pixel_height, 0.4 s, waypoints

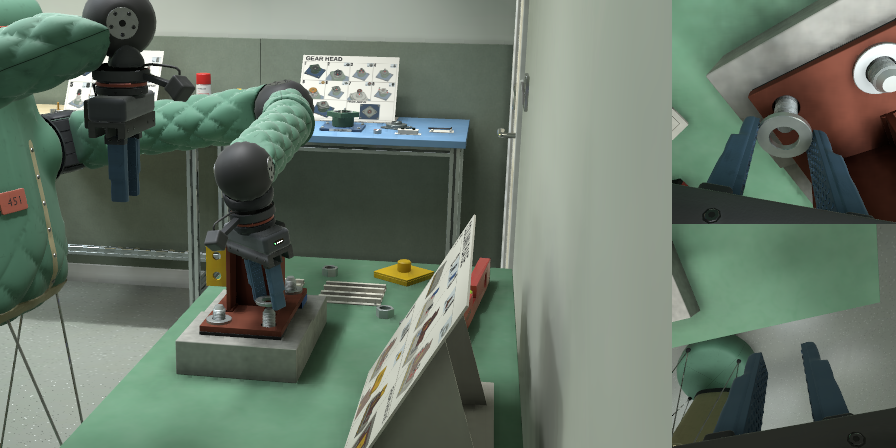R -262 266 1222, 0 100 0, -15 0 -99, 28. L -97 485 1455, 16 98 13, -64 0 77, 39. Camera 602, 0 24 97, 100 -2 0

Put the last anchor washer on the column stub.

R124188336 L268303107500499500490
